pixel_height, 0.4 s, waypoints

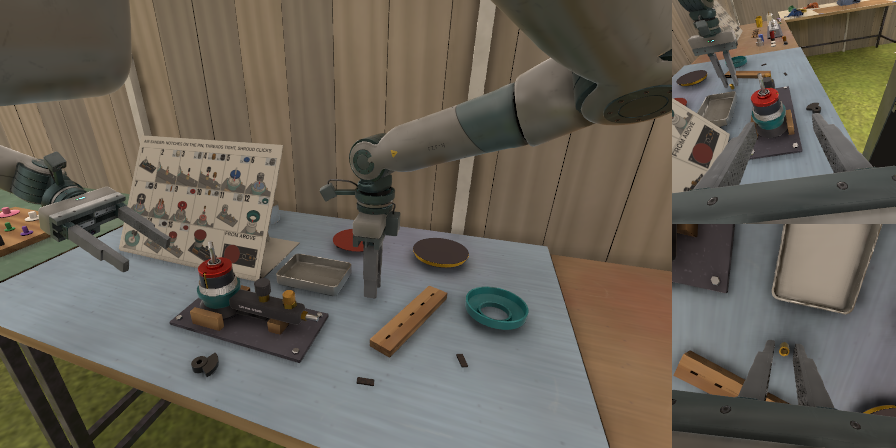R 63 407 585, 0 100 0, 30 0 95, 26. L -350 301 553, 84 40 -36, -39 -1 -92, 78. Base. Camera 431, -1 42 91, 100 2 0

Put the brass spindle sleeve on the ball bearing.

R371288018501500500497 L143250130 B500500500
